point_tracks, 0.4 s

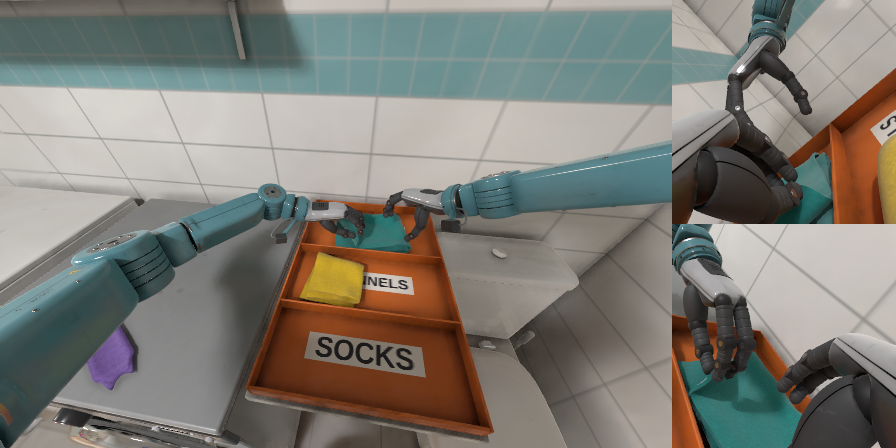R 153 2 552, -28 64 72, -48 -74 47, 64, tips 15 7 124, 21 87 125, 4 87 125. L 42 29 597, 57 61 54, -82 46 35, 4, tips 19 -50 121, 21 -70 126, 4 -70 125. Base. Head 9 40. Camera 466, 0 -76 -65
0: (424.8, 187.0, 0.465)
1: (408.0, 236.9, 0.532)
2: (387.1, 211.4, 0.572)
3: (0.015, 0.007, 0.124)
4: (0.021, 0.087, 0.125)
5: (0.004, 0.087, 0.125)
10: (323.7, 204.2, 0.532)
11: (346.9, 235.8, 0.601)
12: (354.6, 231.9, 0.593)
13: (0.019, -0.050, 0.121)
14: (0.021, -0.070, 0.126)
15: (0.004, -0.070, 0.125)
base: (0.000, 0.000, 0.000)
head: (0.149, 0.701)

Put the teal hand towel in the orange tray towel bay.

0: (424.8, 187.0, 0.465)
1: (407.9, 236.8, 0.532)
2: (387.2, 211.4, 0.572)
5: (0.004, 0.086, 0.125)
10: (321.4, 204.7, 0.533)
11: (344.8, 236.2, 0.602)
12: (352.4, 232.3, 0.594)
13: (0.019, -0.051, 0.121)
14: (0.021, -0.069, 0.126)
15: (0.004, -0.069, 0.125)
head: (0.148, 0.701)
